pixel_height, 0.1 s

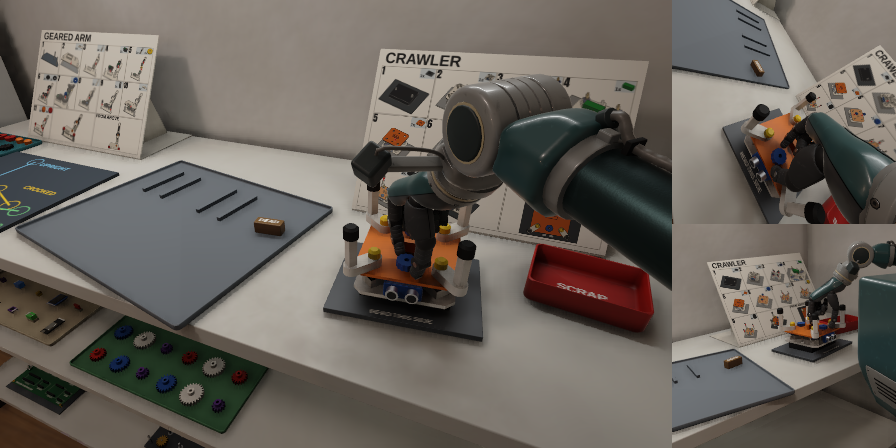R 85 293 396, 0 100 0, -28 0 96, 18, tips 15 24 124, 15 70 126, 7 44 69, -10 41 61, -22 40 55. Camera 377, -1 53 85, 100 1 0

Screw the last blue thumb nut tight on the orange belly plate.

R406256082500448500501t500500500i500500500m500499504r500500502l500500503
